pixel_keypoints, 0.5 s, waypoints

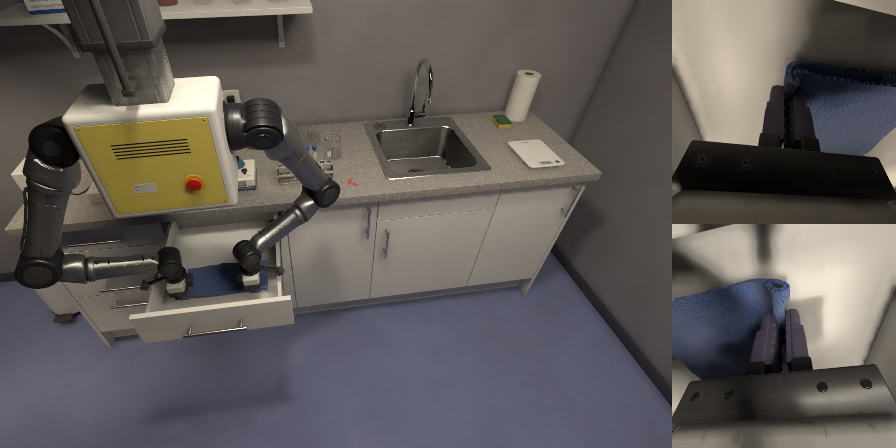R -289 226 1349, 0 74 67, 15 67 -73, 8. L -529 248 1324, 0 74 67, -15 -67 73, 5. Base. Camera 1864, 0 -74 -68

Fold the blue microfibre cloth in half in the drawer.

R413561499418584510418606488 L339572499350594510347617488 B500500500
